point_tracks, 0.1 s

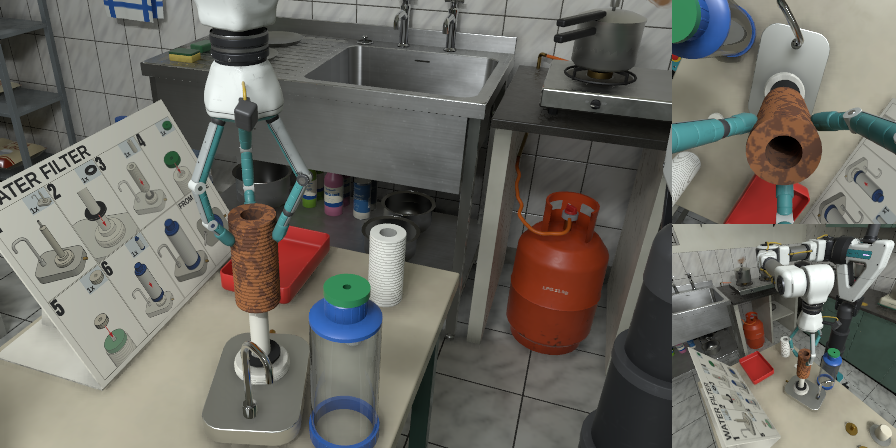R -100 5 744, 0 87 49, -94 -18 30, 50, tips 0 -31 198, 27 16 199, -27 16 199. Camera 618, 0 -87 -49
0: (245.2, 132.7, 0.684)
1: (278.5, 232.3, 0.733)
2: (226.0, 221.8, 0.754)
3: (0.000, -0.031, 0.198)
4: (0.027, 0.016, 0.199)
5: (-0.027, 0.016, 0.199)

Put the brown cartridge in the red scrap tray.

0: (242.9, 115.6, 0.674)
1: (271.2, 216.6, 0.725)
2: (229.4, 208.6, 0.742)
3: (0.000, -0.011, 0.193)
4: (0.002, -0.002, 0.190)
5: (-0.002, 0.000, 0.190)
